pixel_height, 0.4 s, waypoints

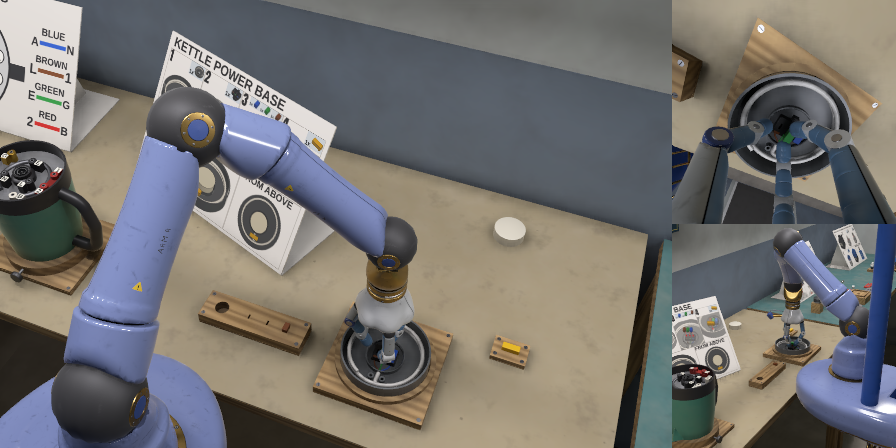R 84 1059 693, 0 100 0, 93 0 -37, 21, tips 0 -23 147, 14 8 147, -15 8 147. Base. Camera 1117, 1 74 67, 100 -1 0

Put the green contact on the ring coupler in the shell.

R380344055500500500485t500500500i496500498m504499499
